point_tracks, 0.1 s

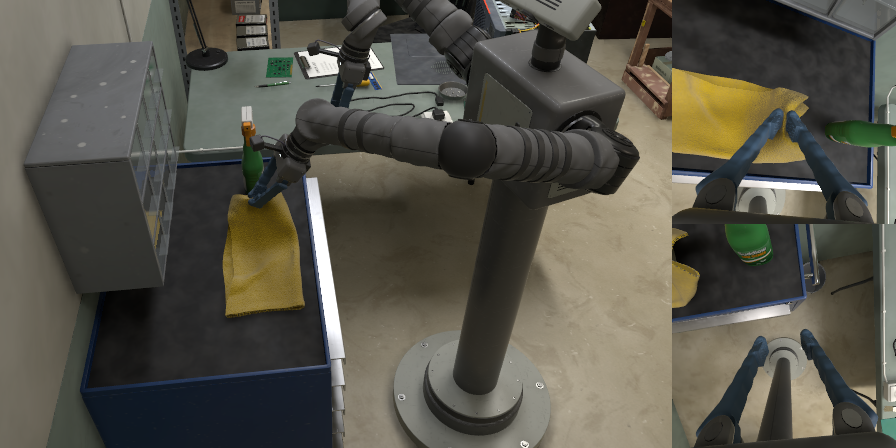R -1 -260 1544, -25 74 63, -12 -67 74, 52. L -176 -56 1409, -57 59 57, -14 -76 64, 4. Camera 1116, 0 -74 -67
0: (347.5, 72.0, 1.469)
1: (336.3, 124.0, 1.518)
2: (332.8, 107.9, 1.571)
10: (284.1, 163.2, 1.341)
11: (255.2, 193.9, 1.417)
12: (255.9, 201.9, 1.402)

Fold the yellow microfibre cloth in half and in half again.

0: (347.6, 71.9, 1.469)
1: (336.3, 124.0, 1.518)
2: (332.8, 107.8, 1.571)
10: (284.2, 164.2, 1.330)
11: (255.2, 195.0, 1.407)
12: (255.8, 201.8, 1.394)
